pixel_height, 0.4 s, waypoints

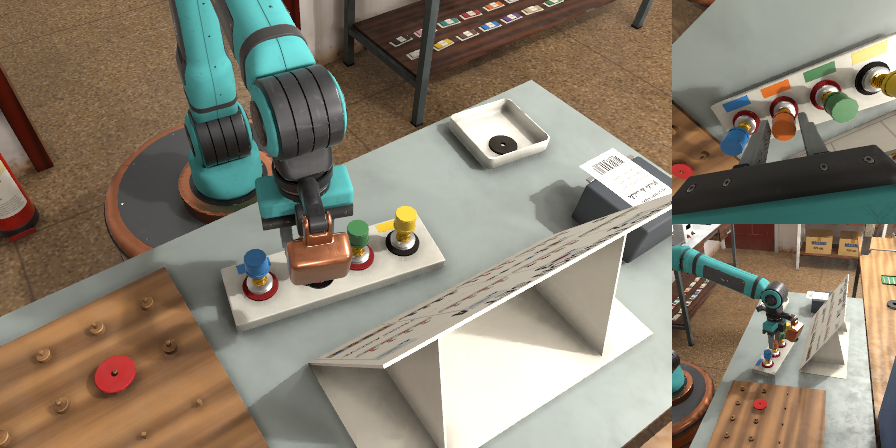R -42 583 456, 0 100 0, 98 0 22, 39. Camera 664, -1 76 65, 100 1 0

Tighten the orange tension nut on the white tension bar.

R307245081500448499500
